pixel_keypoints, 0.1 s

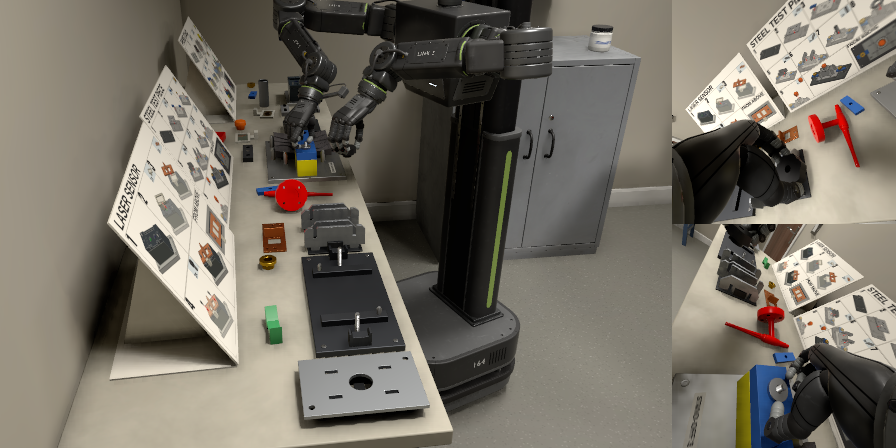R -82 -197 1589, 0 88 47, -53 40 -75, 20, tips 14 17 90, 14 62 92, 5 37 62, -8 34 55, -18 33 49. L 24 -171 1375, 0 88 47, 88 -22 41, 33, tips 12 -15 105, 17 -61 105, 3 -60 105, -10 -55 102, -24 -57 92. Base. Camera 644, 0 -88 -47

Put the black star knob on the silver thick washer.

R466305495472370497462378493t500500500i500500500m500500500r500500501l501500501 L510303500517381498502385502t501479496i500513497m500507498r500500500l500500500 B500500500
